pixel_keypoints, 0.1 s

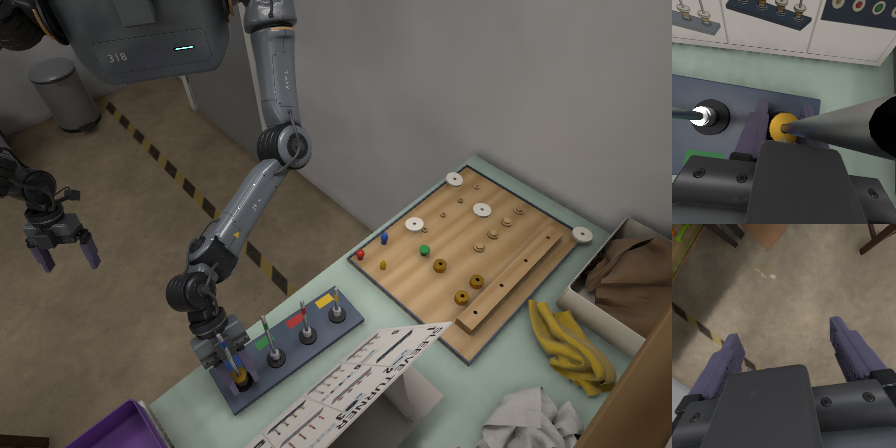R -608 90 981, 4 81 58, -100 7 -3, 94. L -182 306 835, 40 88 27, -80 48 -37, 33. Base. Camera 1632, -2 -64 -77

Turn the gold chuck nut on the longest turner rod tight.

R215493501262553501213559501 L374643518393727519414706516 B500500500
